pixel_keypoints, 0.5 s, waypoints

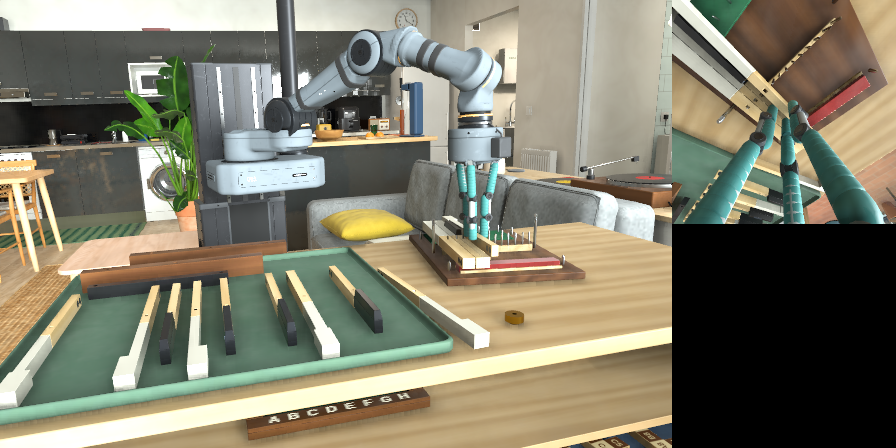R 271 14 972, 5 98 18, 100 -6 5, 20. Base. Camera 303, -4 -98 -21

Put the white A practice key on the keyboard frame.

R636422503629513502644512501
